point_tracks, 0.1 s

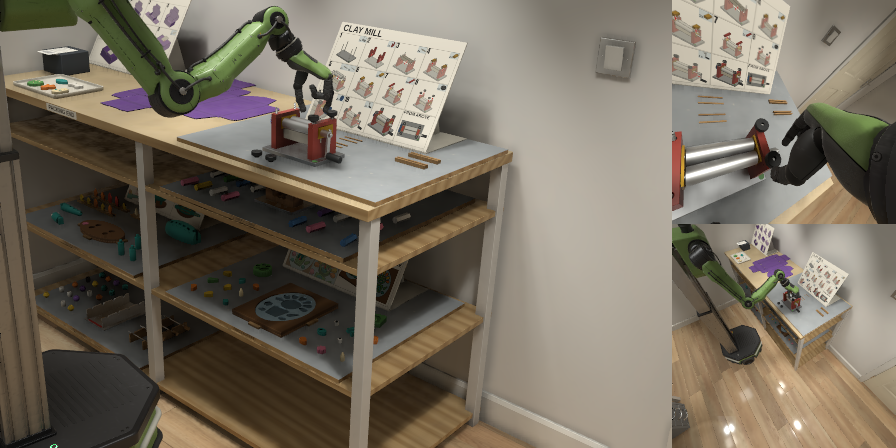R -51 -277 1978, -3 92 38, 100 0 8, 23, tips 15 21 124, 15 73 126, 7 44 74, -10 40 66. Base. Camera 652, 3 -92 -38
0: (314.6, 55.0, 1.932)
1: (304.4, 105.8, 1.976)
2: (322.5, 106.0, 1.980)
3: (0.015, 0.021, 0.124)
4: (0.015, 0.073, 0.126)
5: (0.007, 0.044, 0.074)
6: (-0.010, 0.040, 0.066)
base: (0.000, 0.000, 0.000)

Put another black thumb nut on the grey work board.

0: (314.1, 59.4, 1.936)
1: (303.9, 110.0, 1.980)
2: (322.1, 110.1, 1.984)
